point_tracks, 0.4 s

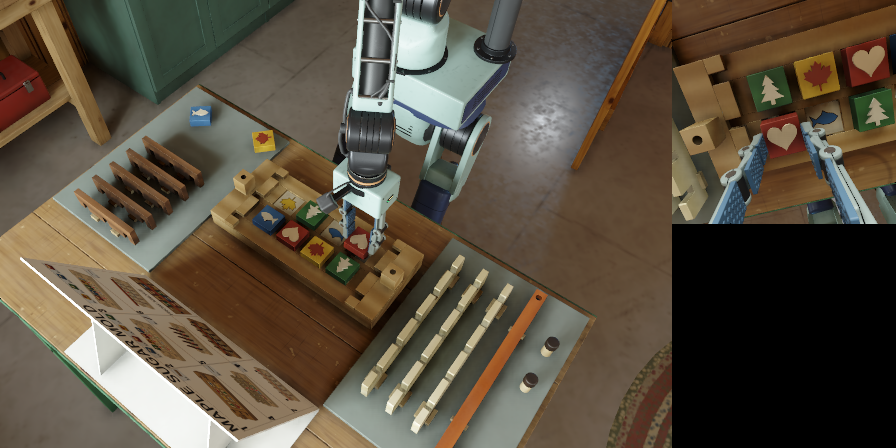R 48 21 1107, -1 57 82, -80 -50 34, 45. Base. Camera 999, 1 -57 -82
0: (364.1, 195.2, 1.008)
1: (375.2, 243.4, 1.096)
2: (346.8, 225.6, 1.118)
base: (0.000, 0.000, 0.000)

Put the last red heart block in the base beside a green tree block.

0: (364.6, 199.8, 1.019)
1: (373.9, 246.0, 1.108)
2: (349.1, 230.6, 1.127)
